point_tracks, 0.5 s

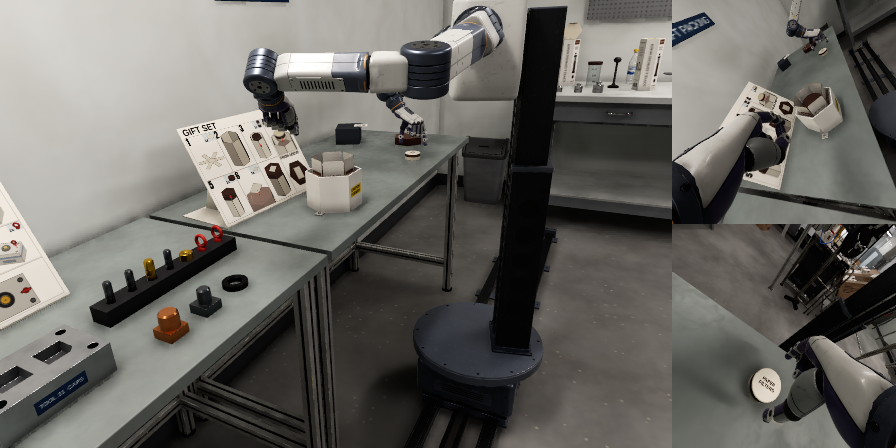R 303 -325 1871, 5 92 39, 87 15 -46, 58, tips 15 -3 124, 15 96 125, 6 44 74, -10 41 66, -22 39 60. L -117 -197 1147, 5 84 54, -5 54 -84, 0, tips 33 -78 94, 29 -109 121, 5 -40 64, -10 -38 59, -22 -37 55. Base. Camera 1327, -5 -92 -39
0: (412.7, 109.5, 1.825)
1: (402.8, 139.7, 1.889)
2: (421.6, 141.1, 1.853)
3: (0.015, -0.003, 0.124)
4: (0.015, 0.096, 0.125)
5: (0.006, 0.044, 0.074)
6: (-0.010, 0.041, 0.066)
7: (-0.022, 0.039, 0.060)
10: (280.9, 91.9, 1.082)
11: (286.0, 142.8, 1.139)
12: (287.2, 139.6, 1.155)
13: (0.033, -0.078, 0.094)
14: (0.029, -0.109, 0.121)
15: (0.005, -0.040, 0.064)
16: (-0.010, -0.038, 0.059)
17: (-0.022, -0.037, 0.055)
base: (0.000, 0.000, 0.000)

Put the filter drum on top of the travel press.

0: (412.3, 112.0, 1.831)
1: (402.4, 142.0, 1.896)
2: (421.3, 143.4, 1.860)
3: (0.014, -0.003, 0.124)
7: (-0.021, 0.039, 0.059)
10: (280.8, 92.1, 1.082)
11: (285.9, 143.0, 1.139)
12: (287.0, 139.8, 1.155)
14: (0.029, -0.110, 0.121)
17: (-0.022, -0.037, 0.054)
